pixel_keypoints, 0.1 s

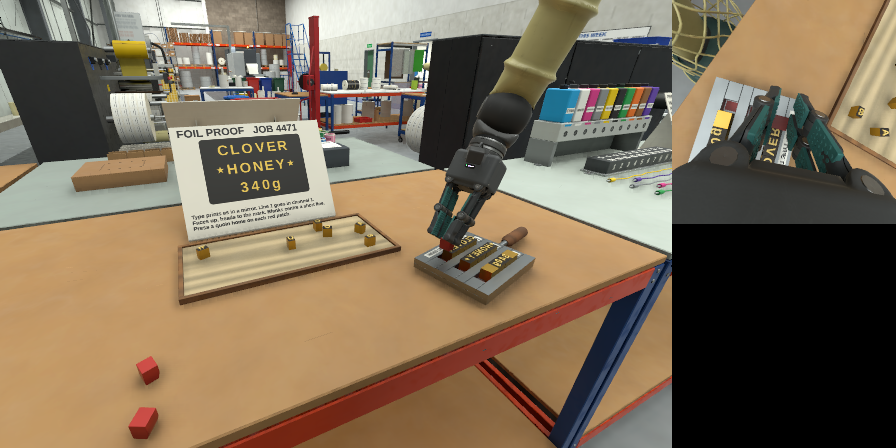R 203 12 587, -42 90 5, -63 -34 70, 20. Base. Camera 1210, 0 -90 -43

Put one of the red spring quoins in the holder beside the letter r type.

R637425505617518509601508502 B500500500
